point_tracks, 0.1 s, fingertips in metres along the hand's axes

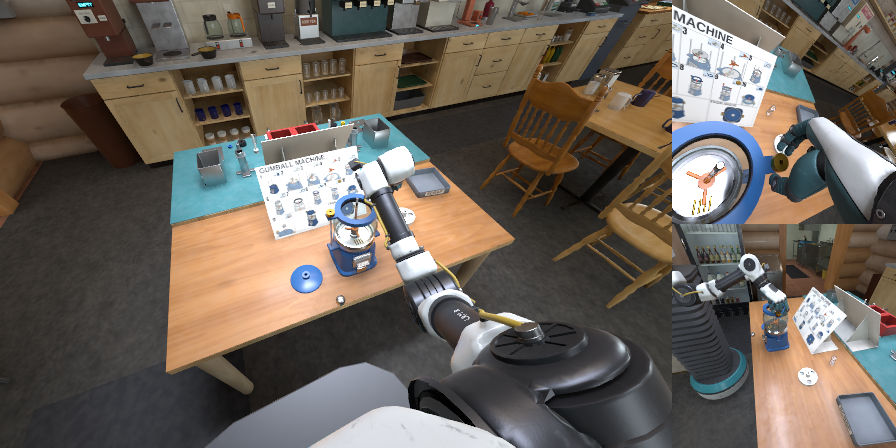R 147 -87 816, -1 67 74, 21 -73 65, 34, tips 15 22 124, 24 71 125, 7 71 125, -10 40 66, -21 39 59. Base. Head -25 48. Camera 839, 0 -67 -74
0: (387.1, 164.4, 0.726)
1: (380.3, 201.6, 0.798)
2: (381.7, 190.4, 0.833)
3 thumb: (0.015, 0.022, 0.124)
4 index: (0.024, 0.071, 0.125)
5 middle: (0.007, 0.071, 0.125)
6 ring: (-0.010, 0.040, 0.066)
7 little: (-0.021, 0.039, 0.059)
base: (0.000, 0.000, 0.000)
head: (-0.435, 0.838)

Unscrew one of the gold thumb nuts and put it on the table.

0: (386.4, 164.6, 0.728)
1: (375.7, 200.3, 0.803)
2: (385.6, 191.9, 0.830)
3 thumb: (0.016, 0.022, 0.124)
head: (-0.432, 0.839)
